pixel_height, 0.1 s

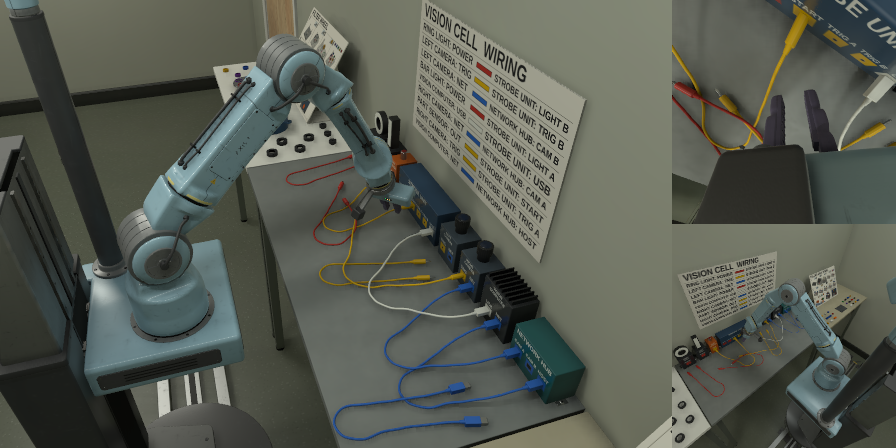R 121 797 1121, 25 91 32, 85 -5 -53, 21. Base. Camera 863, -1 61 80, 100 1 0

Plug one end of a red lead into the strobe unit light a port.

R382203065497486501500
